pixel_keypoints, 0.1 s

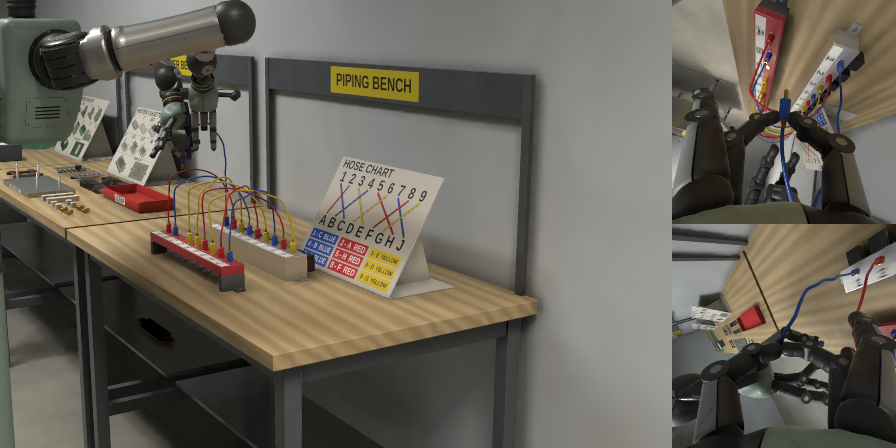R -353 -270 2523, -8 58 81, 9 81 -58, 0, tips 0 -11 129, 23 77 145, 0 4 130, -23 78 145. L -411 -190 2540, 23 92 -33, 73 5 68, 6, tips 0 13 143, 23 -85 143, 0 -11 145, -23 -86 141. Base. Camera 608, 0 -98 -21

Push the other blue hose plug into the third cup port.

R367303500t500497499i500510495m500504499r500511494 L340336500351394499345393501t500477487i500495496m500536477r500505503 B500500500
